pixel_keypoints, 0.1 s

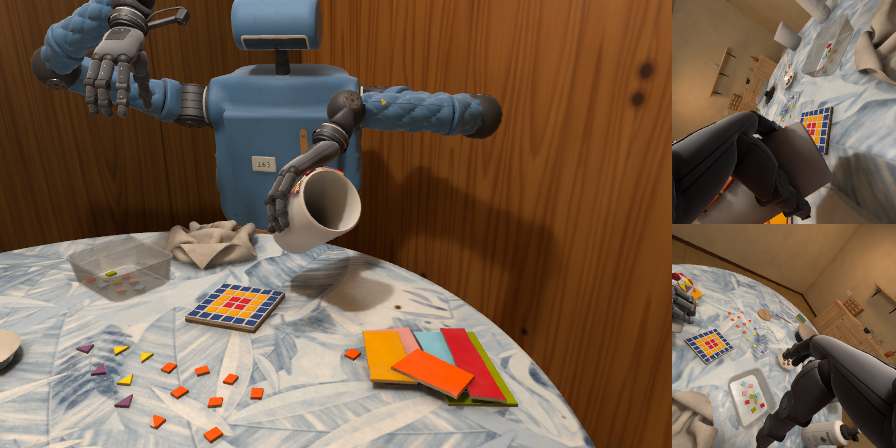R -361 -209 812, 0 94 33, -6 33 -94, 96, tips 17 -13 122, 29 106 124, 6 107 125, -18 107 121. L -53 -4 774, 12 99 -6, 84 -7 54, 92, tips 17 9 123, 29 -102 125, 6 -98 125, -17 -100 122. Camera 1140, 0 -94 -33

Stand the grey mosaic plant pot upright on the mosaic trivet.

R286214500311319500280327500 L445396506481494476428498491t502466503i499519504m500510500r500501500
